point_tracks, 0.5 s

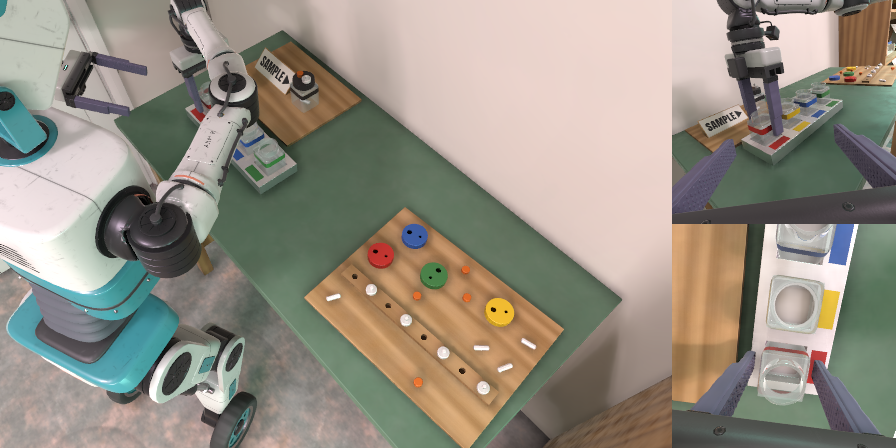R -310 -317 1311, 0 53 85, -77 54 -34, 74. L -488 -323 1246, 97 19 12, -10 84 -53, 128. Base. Camera 996, 0 -54 -84
0: (202.0, 59.7, 1.210)
1: (228.0, 89.2, 1.327)
2: (196.4, 106.3, 1.295)
10: (80.7, 77.5, 1.231)
11: (122.5, 111.2, 1.206)
12: (141.5, 67.9, 1.285)
base: (0.000, 0.000, 0.000)

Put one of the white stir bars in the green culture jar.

0: (197.9, 41.0, 1.162)
1: (225.7, 73.0, 1.280)
2: (192.0, 91.1, 1.246)
